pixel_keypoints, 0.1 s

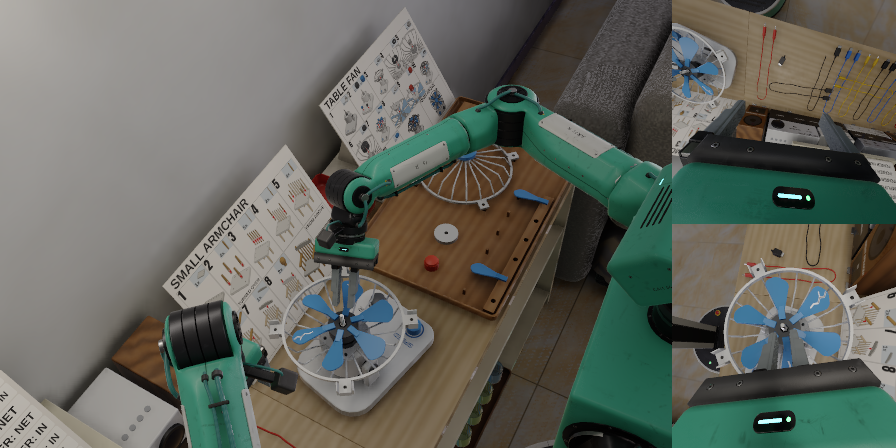R 16 141 1322, -5 96 28, -96 -12 24, 18. L -130 261 969, 11 64 76, -47 71 -52, 110. Base. Camera 1322, -10 -64 -76

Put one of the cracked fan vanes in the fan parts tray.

R511521502 L385720500 B500500500
